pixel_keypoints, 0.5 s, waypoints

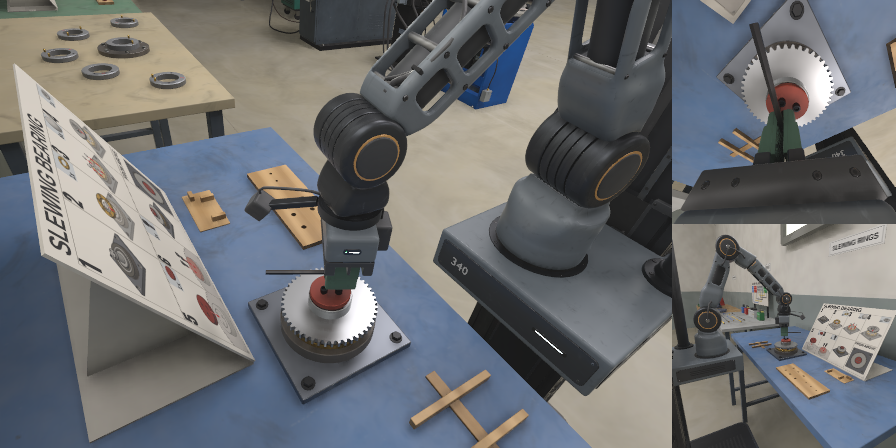R 6 65 507, -9 77 63, -7 -64 77, 5. Base. Camera 482, 8 -77 -63

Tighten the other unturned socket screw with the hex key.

R514466508504590511503571503 B500500500
